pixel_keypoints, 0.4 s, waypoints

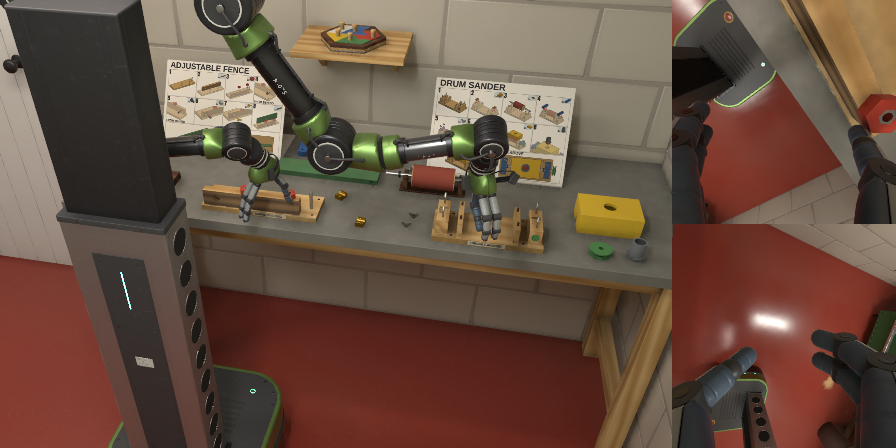R 344 13 1502, 11 95 28, 13 26 -96, 50, tips 0 -34 145, 12 33 147, -12 33 147. L -189 -51 1782, 1 81 59, 80 -36 48, 126, tips 0 70 147, 12 -74 147, -12 -74 147. Base. Camera 1102, -1 -81 -59

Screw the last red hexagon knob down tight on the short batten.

R644432500640500502653514498t500500500i500500500m500500500 L421407514446450514402477514t500505498i500500500m500501500 B500500500
